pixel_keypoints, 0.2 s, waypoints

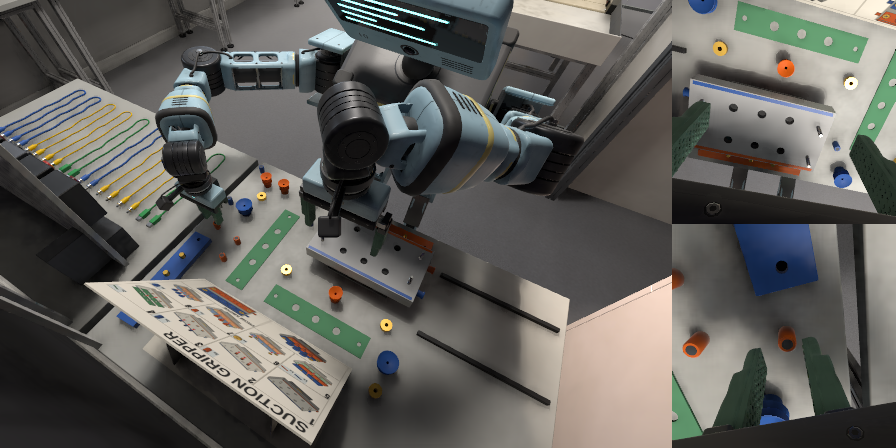R -328 -19 825, -5 57 82, -88 -40 23, 30. L 10 14 507, -3 57 82, -88 -40 25, 110. Base. Camera 729, 3 -58 -82

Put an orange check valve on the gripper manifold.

R366451525386499522372488522 L509436500
